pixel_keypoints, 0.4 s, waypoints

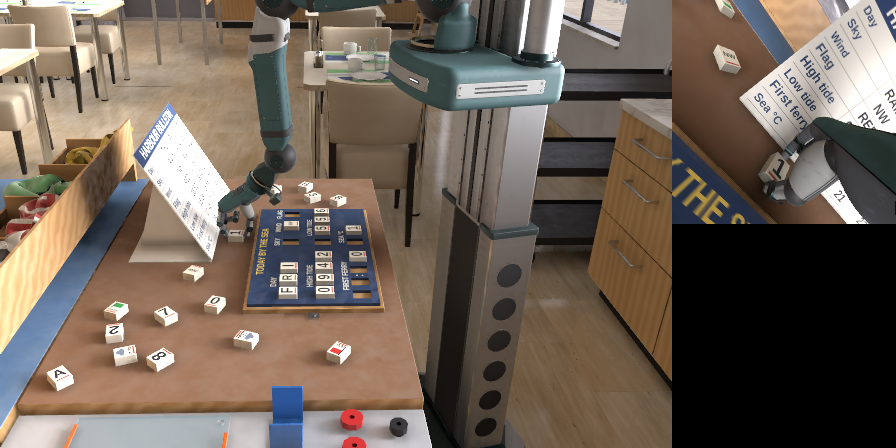R -249 21 1594, -3 81 58, -100 0 -5, 21, tips 15 22 125, 15 71 126, 7 44 67. Base. Camera 1540, 2 -90 -44

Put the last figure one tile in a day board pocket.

R399447486405502496395503493t500506499i501493499m500500501 B500500500
